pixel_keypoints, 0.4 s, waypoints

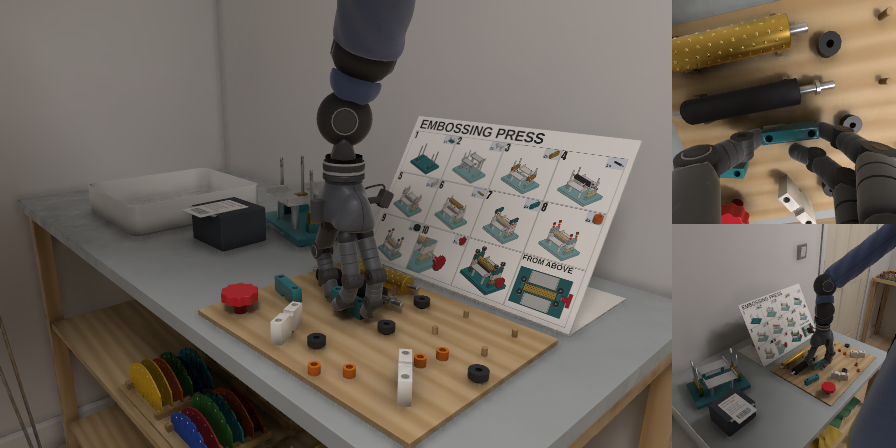R 9 107 850, -1 96 29, 47 26 -84, 46, tips 0 -36 176, 15 49 178, -15 17 173. Base. Camera 389, 0 -96 -29

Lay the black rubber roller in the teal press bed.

R499488477490594473508614483t500514497i500472496m500506502 B500500500
